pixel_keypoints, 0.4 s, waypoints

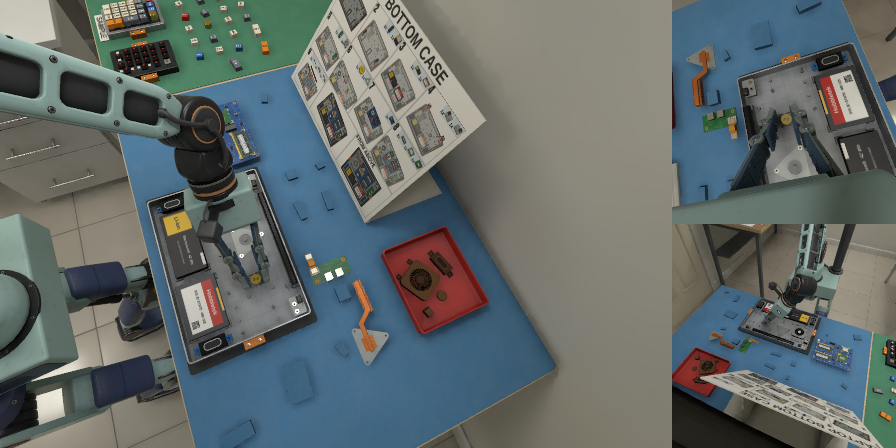R -148 88 594, 14 77 62, -92 33 -20, 23. Camera 632, 8 -37 -92

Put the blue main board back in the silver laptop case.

R391478476433550484394571472
